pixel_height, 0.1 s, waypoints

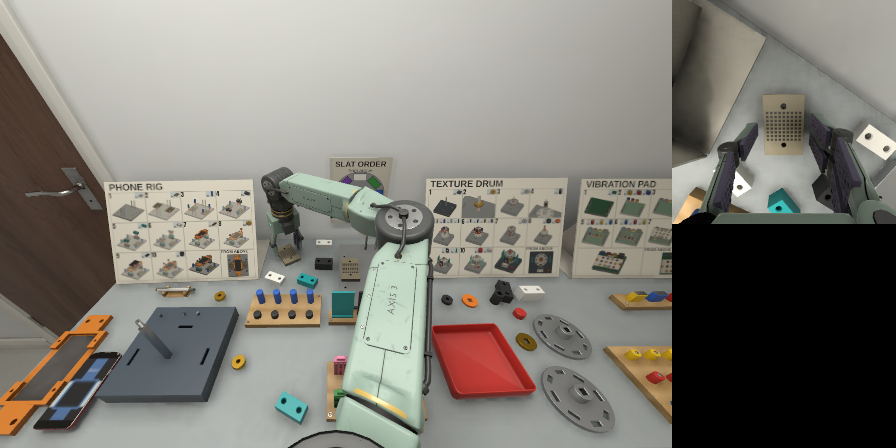R -163 517 580, -5 99 9, 84 0 54, 65. Base. Head 0 36. Camera 557, 0 59 81, 100 0 0

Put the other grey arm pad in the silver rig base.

R287250023500500500500 B500500500 E505500
